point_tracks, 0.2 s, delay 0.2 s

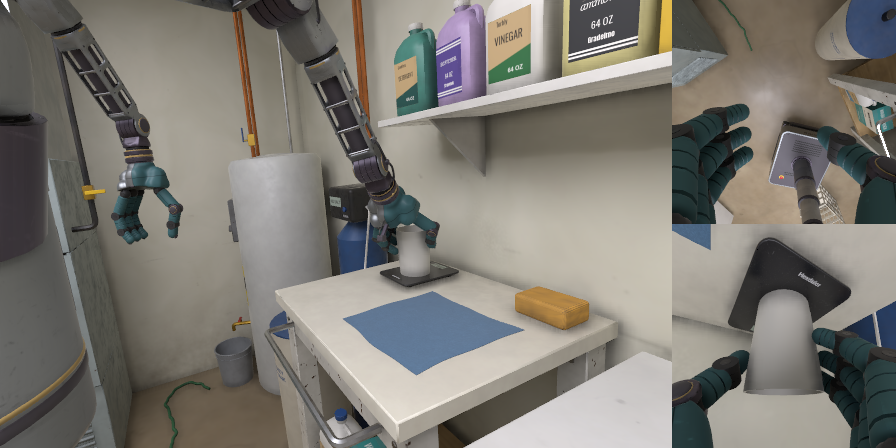R 247 55 1181, 45 59 67, -81 -3 58, 98, tips 0 -65 232, 37 53 234, 0 62 235, -37 57 235. L -618 27 1224, 10 98 18, 99 -8 -11, 100, tips 0 66 232, 37 -62 235, 0 -63 235, -37 -63 235. Camera 424, -9 -98 -18
0: (398.2, 217.6, 1.101)
1: (427.8, 240.7, 1.147)
2: (394.1, 238.7, 1.215)
3: (0.000, -0.065, 0.232)
4: (0.037, 0.053, 0.234)
5: (0.000, 0.062, 0.235)
6: (-0.037, 0.057, 0.235)
10: (146.1, 196.0, 1.202)
11: (169.6, 229.7, 1.217)
12: (136.5, 232.4, 1.230)
13: (0.000, 0.066, 0.232)
14: (0.037, -0.062, 0.235)
15: (0.000, -0.063, 0.235)
16: (-0.037, -0.063, 0.235)

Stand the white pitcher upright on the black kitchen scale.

0: (398.2, 217.6, 1.100)
1: (428.7, 240.8, 1.145)
2: (393.3, 238.6, 1.216)
3: (0.000, -0.068, 0.232)
4: (0.037, 0.056, 0.234)
5: (0.000, 0.065, 0.235)
6: (-0.037, 0.060, 0.235)
10: (146.1, 196.0, 1.202)
11: (169.7, 229.7, 1.217)
12: (136.4, 232.4, 1.231)
14: (0.037, -0.063, 0.235)
